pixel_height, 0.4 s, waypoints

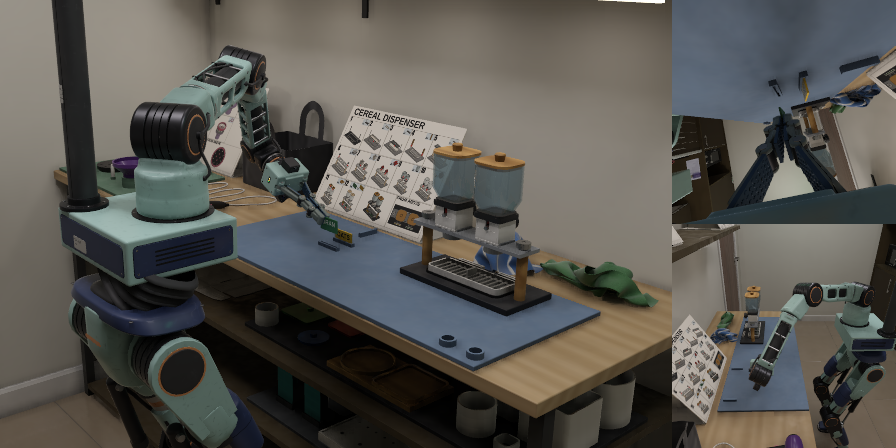R -32 587 1913, 58 44 -69, 77 -1 64, 2. Base. Camera 669, 0 30 95, 100 -1 0

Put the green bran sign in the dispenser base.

R380216090502501502498 B500500500
